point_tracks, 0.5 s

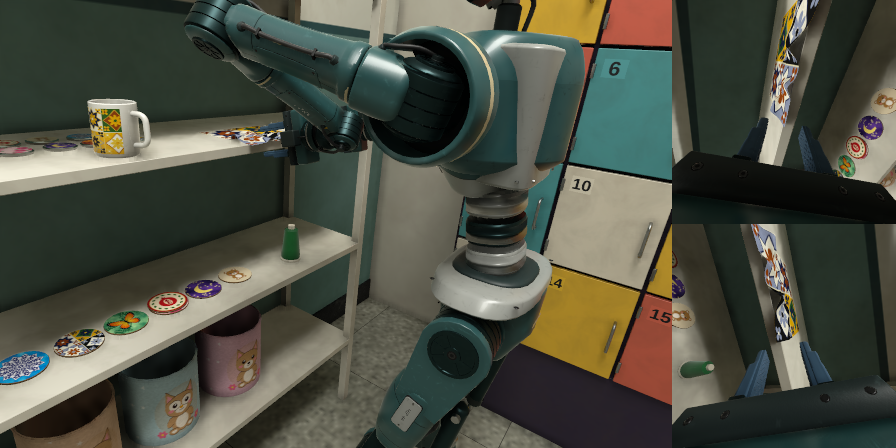R -44 -231 1098, -90 2 44, -13 -97 -22, 44. L -150 -183 961, -81 -2 59, 13 97 21, 44. Camera 1302, 7 -93 -36
0: (361.4, 126.5, 1.045)
1: (319.4, 144.5, 1.105)
2: (316.0, 119.1, 1.091)
10: (309.5, 134.8, 0.891)
11: (270.0, 154.8, 0.968)
12: (265.2, 125.9, 0.954)

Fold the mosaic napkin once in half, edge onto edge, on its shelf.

0: (346.3, 129.8, 1.043)
1: (305.9, 145.4, 1.108)
2: (303.0, 124.0, 1.096)
10: (297.1, 137.5, 0.908)
11: (258.7, 154.6, 0.984)
12: (254.7, 130.7, 0.972)
